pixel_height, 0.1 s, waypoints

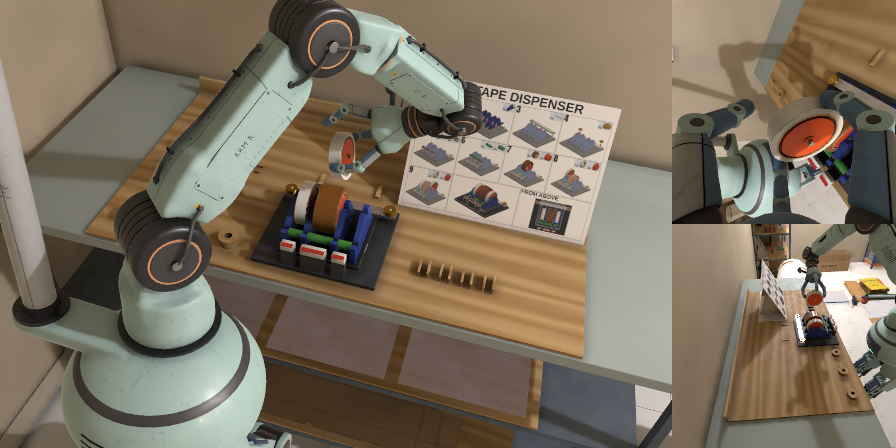R 34 773 1038, -82 51 26, 47 86 -18, 89, tips 0 -46 147, 51 22 147, -51 23 147. Base. Camera 1035, 2 69 72, 100 -3 0

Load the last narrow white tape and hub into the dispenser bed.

R356153246505498509486i483497499m517497499 B500500500
